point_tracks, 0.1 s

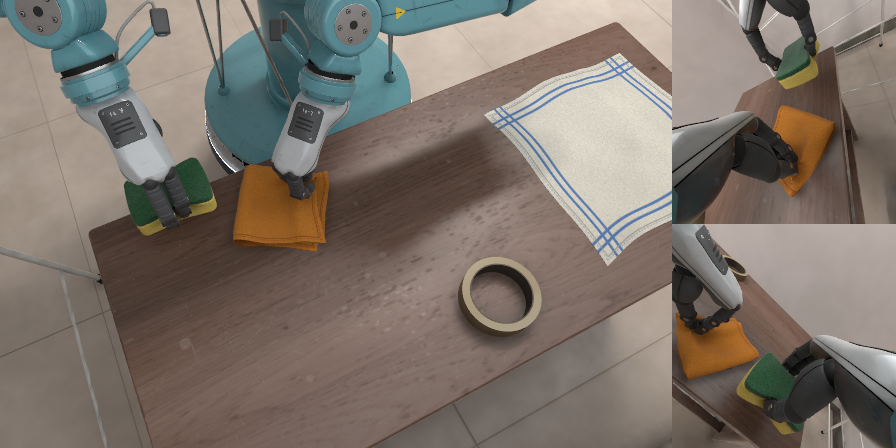R -198 -37 607, 0 46 89, 46 79 -41, 41, tips 15 18 124, 21 74 125, 4 74 125. L -44 -58 679, 3 41 91, 41 -84 36, 0, tips 15 -38 125, 23 -50 126, 5 -49 126. Camera 1099, 0 -46 -89
0: (134.1, 129.4, 0.500)
1: (161.5, 173.0, 0.619)
2: (178.1, 211.8, 0.594)
3: (0.015, 0.018, 0.124)
4: (0.021, 0.074, 0.125)
5: (0.004, 0.074, 0.125)
10: (292.5, 127.9, 0.570)
11: (305.2, 174.0, 0.683)
12: (298.7, 186.0, 0.675)
13: (0.015, -0.038, 0.125)
14: (0.023, -0.050, 0.126)
15: (0.005, -0.049, 0.126)

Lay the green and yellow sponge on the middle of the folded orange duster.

0: (175.2, 141.8, 0.498)
1: (194.5, 188.9, 0.614)
2: (212.2, 217.0, 0.596)
3: (0.015, 0.025, 0.123)
4: (0.020, 0.071, 0.125)
5: (0.004, 0.072, 0.125)
10: (290.7, 128.8, 0.569)
11: (303.7, 174.4, 0.682)
12: (296.7, 186.2, 0.675)
13: (0.017, -0.059, 0.118)
14: (0.020, -0.038, 0.121)
15: (0.005, -0.042, 0.122)
